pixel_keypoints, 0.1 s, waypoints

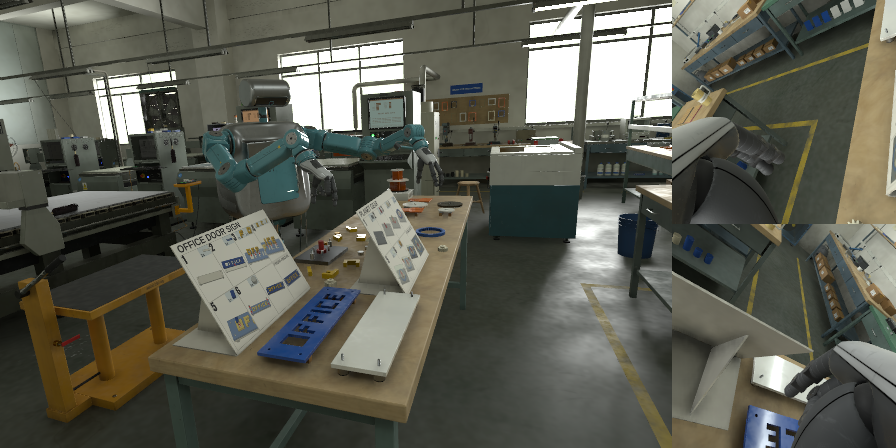R -39 -75 1346, 5 97 22, 69 13 -71, 60, tips 15 -4 124, 16 97 125, 6 43 74. L 366 -167 1646, 6 97 23, -47 -18 87, 96, tips 15 12 123, 22 -105 124, 4 -106 125. Base. Camera 518, -6 -97 -23

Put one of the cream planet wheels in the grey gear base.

R485420504480474501494477506t500500500i500500500m500500499 L590400503582443500599447506t500500500i500500500m500500500 B500500500
